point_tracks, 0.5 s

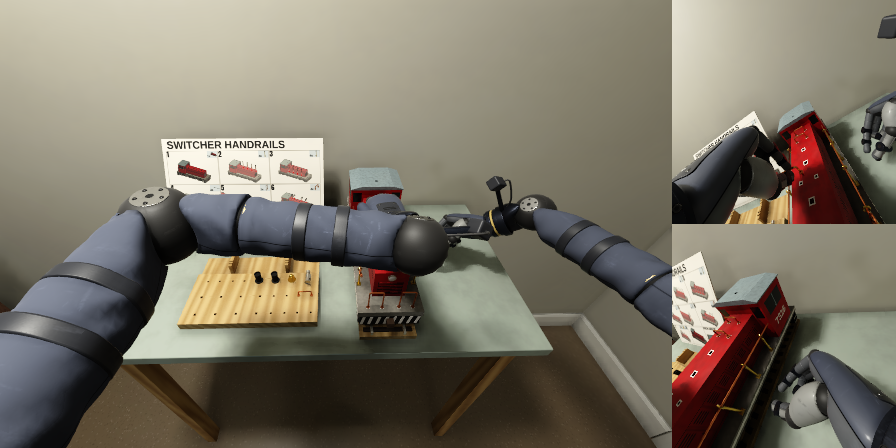R 228 53 687, -74 65 15, -16 -39 90, 4, tips 15 32 125, 16 60 125, 6 43 74, -10 40 66, -21 39 59. L 94 14 563, -2 43 90, 15 89 -43, 0, tips 15 -40 124, 17 -54 125, 7 -44 67, -10 -41 59, -22 -40 54. Base. Camera 1378, 0 -76 -65
0: (469.0, 212.3, 0.669)
1: (431.2, 247.2, 0.676)
2: (426.5, 242.6, 0.698)
3: (0.015, 0.032, 0.125)
4: (0.016, 0.060, 0.125)
5: (0.006, 0.043, 0.074)
6: (-0.010, 0.040, 0.066)
7: (-0.021, 0.039, 0.059)
10: (394.6, 199.7, 0.455)
11: (383.3, 234.8, 0.559)
12: (381.1, 225.7, 0.567)
13: (0.015, -0.040, 0.124)
14: (0.017, -0.054, 0.125)
15: (0.007, -0.044, 0.067)
16: (-0.010, -0.041, 0.059)
17: (-0.022, -0.040, 0.054)
base: (0.000, 0.000, 0.000)

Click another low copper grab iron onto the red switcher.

0: (468.7, 212.7, 0.669)
1: (430.9, 247.6, 0.676)
2: (426.3, 242.9, 0.698)
3: (0.015, 0.032, 0.124)
4: (0.015, 0.060, 0.125)
5: (0.006, 0.044, 0.074)
6: (-0.010, 0.040, 0.067)
10: (400.0, 204.4, 0.470)
11: (388.3, 237.6, 0.574)
12: (386.1, 228.7, 0.583)
13: (0.016, -0.045, 0.122)
14: (0.017, -0.050, 0.124)
17: (-0.021, -0.040, 0.054)
